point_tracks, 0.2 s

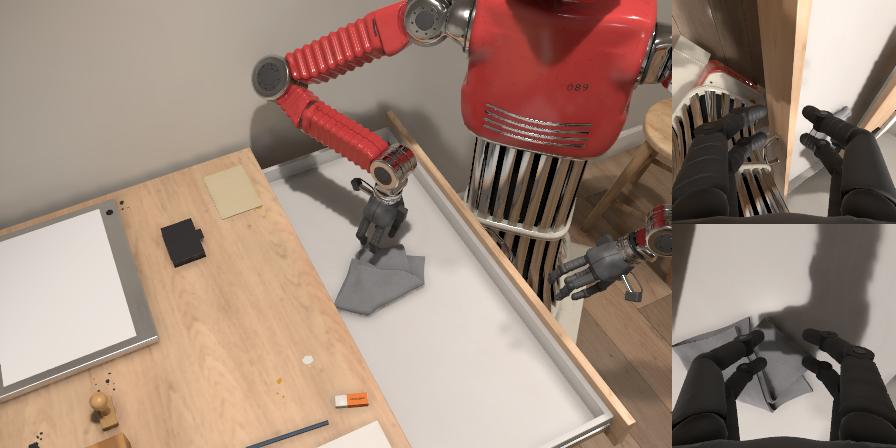R 96 29 1553, -8 62 78, 60 -60 53, 42, tips 18 -29 146, 18 29 147, -18 29 147, -18 -29 146. L 467 129 1379, -54 50 67, -80 -6 -60, 39, tips 19 27 146, 18 -27 146, -18 -28 146, -18 28 146. Camera 1793, -4 -65 -76
0: (384.4, 202.2, 1.459)
1: (369.3, 244.0, 1.536)
2: (384.6, 227.7, 1.569)
3: (0.018, -0.029, 0.146)
4: (0.018, 0.029, 0.147)
5: (-0.018, 0.029, 0.147)
6: (-0.018, -0.029, 0.146)
10: (613.0, 259.2, 1.298)
11: (555.9, 286.4, 1.361)
12: (573.1, 286.5, 1.397)
13: (0.019, 0.027, 0.146)
14: (0.018, -0.027, 0.146)
15: (-0.018, -0.028, 0.146)
16: (-0.018, 0.028, 0.146)

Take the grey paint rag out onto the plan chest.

0: (390.1, 202.8, 1.459)
1: (372.8, 241.9, 1.542)
2: (391.4, 227.8, 1.570)
3: (0.018, -0.028, 0.146)
5: (-0.018, 0.030, 0.147)
6: (-0.018, -0.030, 0.147)
10: (613.0, 259.3, 1.298)
11: (555.8, 286.5, 1.361)
12: (573.0, 286.6, 1.397)
15: (-0.018, -0.029, 0.146)
